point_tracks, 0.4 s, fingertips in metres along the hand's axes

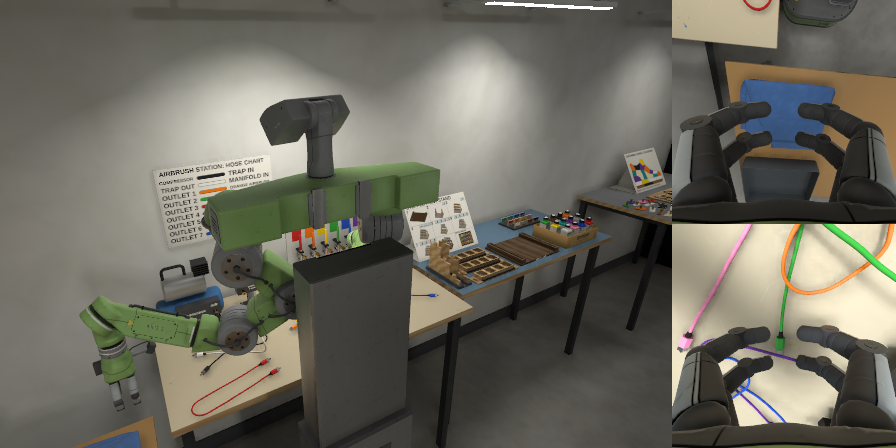R 96 295 1683, 2 92 38, -78 -23 58, 25, tips 18 -21 131, 18 21 131, -18 21 131, -18 -20 131. L -531 444 1017, 2 92 39, 54 31 -78, 26, tips 18 21 131, 18 -21 131, -18 -21 130, -18 21 131. Base. Camera 982, -3 -92 -39
0: (357.7, 267.8, 1.637)
1: (362.0, 294.5, 1.670)
2: (353.3, 291.0, 1.696)
3 thumb: (0.018, -0.021, 0.131)
4 index: (0.018, 0.021, 0.131)
5 middle: (-0.018, 0.021, 0.131)
6 ring: (-0.018, -0.020, 0.131)
10: (116.0, 359.9, 0.970)
11: (128.3, 402.9, 0.999)
12: (125.9, 391.2, 1.035)
13 thumb: (0.018, 0.021, 0.131)
14 index: (0.018, -0.021, 0.131)
15 middle: (-0.018, -0.021, 0.130)
16 ring: (-0.018, 0.021, 0.131)
base: (0.000, 0.000, 0.000)

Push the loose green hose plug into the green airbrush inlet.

0: (359.7, 270.9, 1.642)
1: (364.0, 297.6, 1.673)
2: (355.6, 293.8, 1.702)
4 index: (0.018, 0.021, 0.130)
6 ring: (-0.018, -0.021, 0.131)
10: (115.8, 360.0, 0.970)
11: (128.1, 403.0, 0.999)
12: (125.8, 391.2, 1.035)
13 thumb: (0.018, 0.022, 0.131)
16 ring: (-0.018, 0.021, 0.130)
